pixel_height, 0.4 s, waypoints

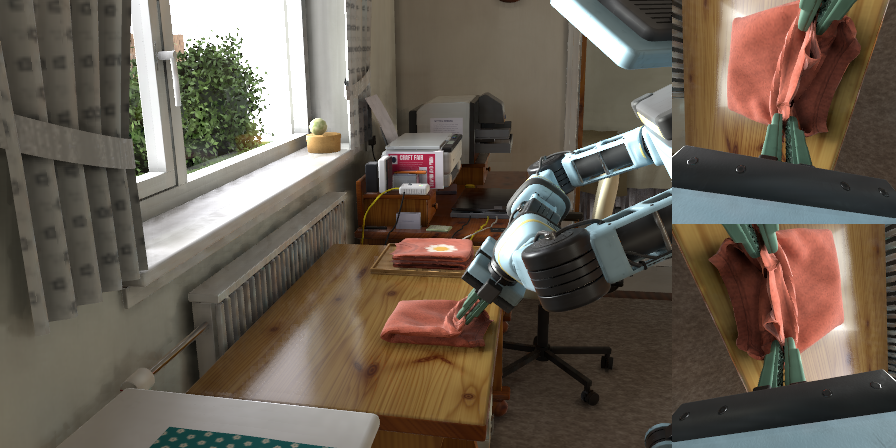R 276 525 1367, -59 80 6, -77 -58 27, 4. L 235 523 1261, -50 80 33, 77 59 -27, 6. Base. Camera 586, -1 25 97, 100 5 0

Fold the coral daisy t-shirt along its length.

R475298055502500503496 L464317056502500503499 B500500500
